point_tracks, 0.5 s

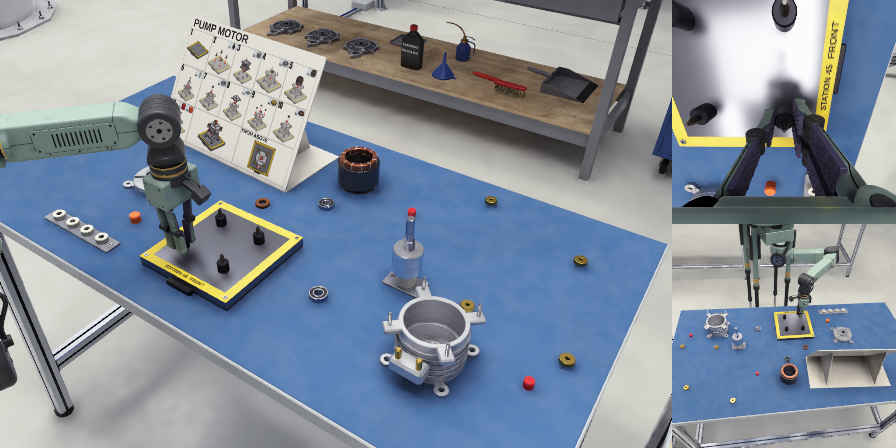R -287 26 1191, 1 79 61, -57 50 -65, 20. Base. Camera 796, 0 -79 -61
0: (171.3, 183.5, 1.118)
1: (189.5, 231.2, 1.204)
2: (173.8, 242.3, 1.178)
base: (0.000, 0.000, 0.000)

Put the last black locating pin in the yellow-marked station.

0: (172.3, 188.6, 1.124)
1: (188.9, 236.7, 1.208)
2: (176.4, 245.6, 1.187)
